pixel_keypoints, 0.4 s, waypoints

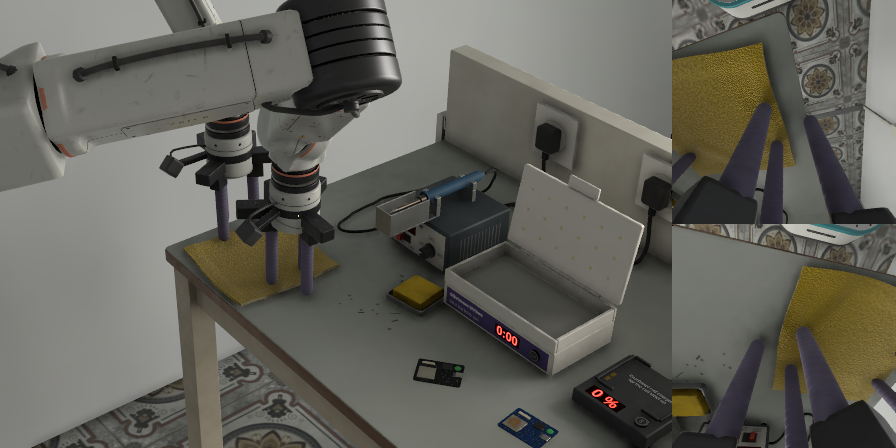R -59 73 1571, -3 83 56, -100 3 -9, 46. L -153 0 1685, 1 86 51, -58 -41 71, 46. Camera 919, 1 -84 -54

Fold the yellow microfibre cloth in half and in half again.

R459470501478576500438578501 L393394500389488498408511502
